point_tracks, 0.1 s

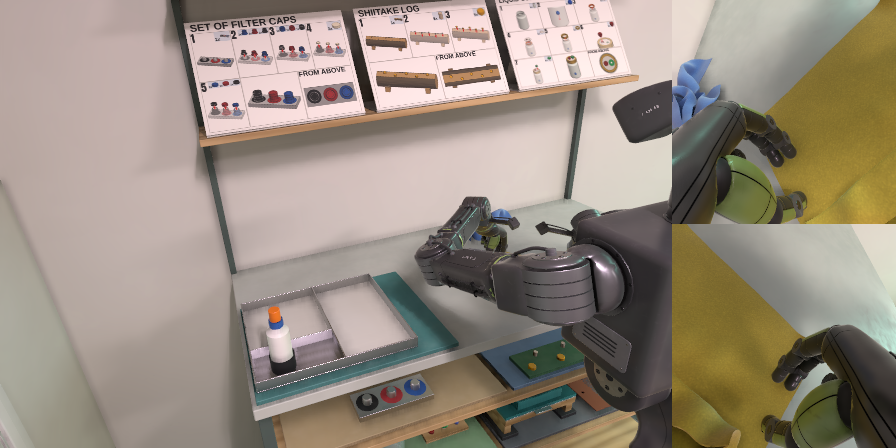R 653 143 1183, 8 92 39, 45 -38 81, 31, tips 15 24 124, 23 70 125, 6 70 125, -10 40 66, -21 39 59. L 484 106 1303, 7 92 39, -71 32 -62, 31, tips 15 -24 124, 23 -70 125, 6 -70 125, -10 -40 66, -22 -39 59. Base. Camera 699, -9 -91 -41
0: (576.8, 235.3, 1.136)
1: (570.4, 278.9, 1.162)
2: (570.6, 270.2, 1.203)
3: (0.015, 0.024, 0.124)
4: (0.023, 0.070, 0.125)
5: (0.006, 0.070, 0.125)
6: (-0.010, 0.040, 0.066)
7: (-0.021, 0.039, 0.059)
10: (496.2, 221.6, 1.256)
11: (489.3, 260.8, 1.288)
12: (497.3, 254.6, 1.319)
13: (0.015, -0.024, 0.124)
14: (0.023, -0.070, 0.125)
15: (0.006, -0.070, 0.125)
16: (-0.010, -0.040, 0.066)
17: (-0.022, -0.039, 0.059)
base: (0.000, 0.000, 0.000)

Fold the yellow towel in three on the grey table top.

0: (576.5, 236.7, 1.139)
1: (570.2, 280.5, 1.165)
2: (570.3, 271.2, 1.207)
3: (0.015, 0.023, 0.124)
4: (0.023, 0.071, 0.125)
5: (0.006, 0.071, 0.125)
7: (-0.021, 0.040, 0.059)
10: (496.7, 222.9, 1.260)
11: (489.5, 262.2, 1.290)
12: (498.0, 255.6, 1.324)
13: (0.015, -0.023, 0.124)
14: (0.023, -0.071, 0.125)
15: (0.006, -0.071, 0.125)
16: (-0.010, -0.040, 0.067)
17: (-0.021, -0.040, 0.059)
base: (0.000, 0.000, 0.001)
